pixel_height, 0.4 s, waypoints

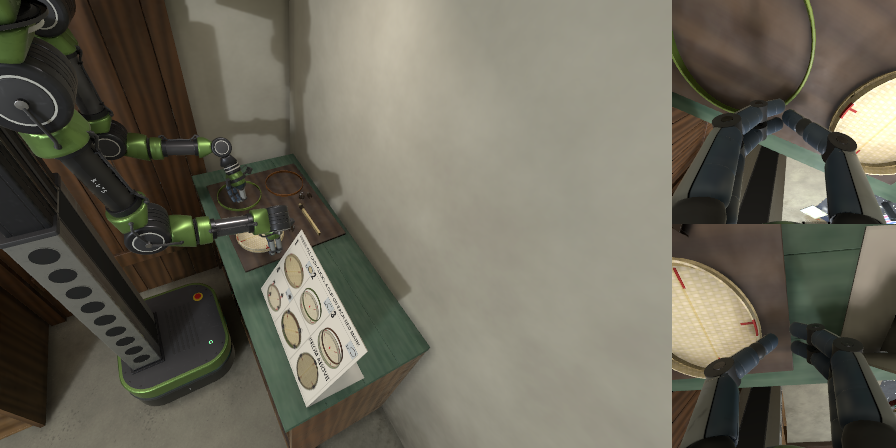R -140 953 732, 0 100 0, 49 0 -87, 12, tips 0 -15 145, 12 14 146, -12 14 146. L -315 956 977, -7 100 5, 77 8 -63, 0, tips 0 7 143, 12 -7 145, -12 -7 145. Base. Camera 1035, 7 74 67, 99 -10 0

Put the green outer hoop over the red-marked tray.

R271246083500500500501t500499501i500501500m500501500 L217184080500432500515t500510502i500492501m500492501 B500500500
